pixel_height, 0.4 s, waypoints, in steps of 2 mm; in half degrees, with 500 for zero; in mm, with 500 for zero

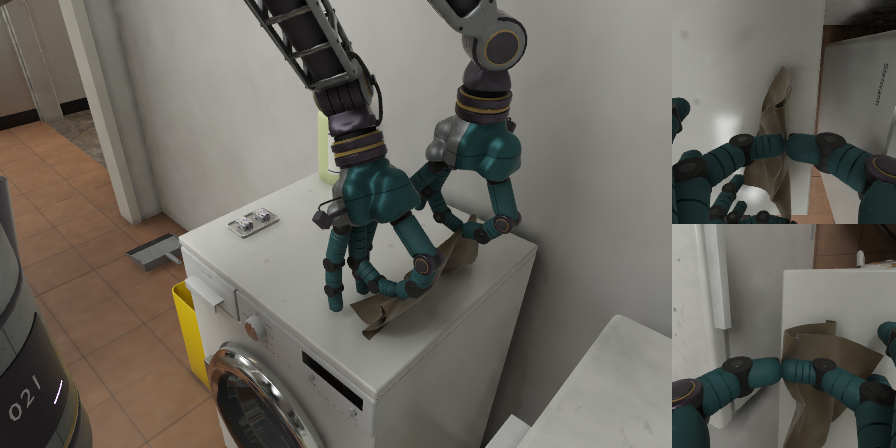R 106 563 611, 27 89 -37, -66 45 60, 0, tips 0 -16 208, 37 124 232, 0 8 209, -37 125 232. L 235 532 752, 1 100 1, 71 0 -71, 0, tips 0 16 207, 37 -125 232, 0 -11 211, -37 -124 232. Camera 1506, 0 56 83, 100 0 0

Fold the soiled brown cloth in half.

R400296472498500498500t500504498i500500500m500495497r500501500 L461232487500500499500t500496498i500500500m500508496r500500500
